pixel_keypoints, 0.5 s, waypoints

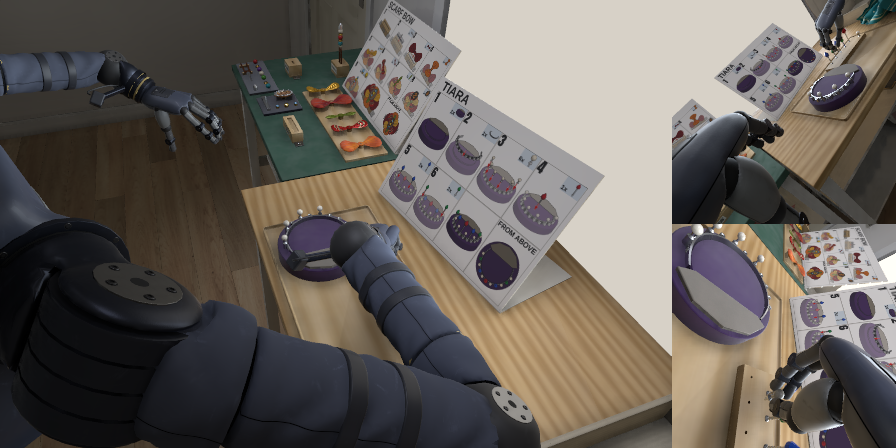R 79 85 908, 32 65 69, 3 -73 68, 4, tips 15 38 124, 24 58 126, 7 57 125, -10 41 59, -21 41 54. L -317 -181 1106, 33 76 56, -92 11 39, 96, tips 15 12 123, 21 -106 124, 4 -106 125, -13 -107 122, -28 -104 102. Base. Camera 738, 1 -75 -66

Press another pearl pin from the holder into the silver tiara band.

R492434599511498601511487595t501505498i499496499m500499500r500500500l500499501 L329304500t500500500 B500500500
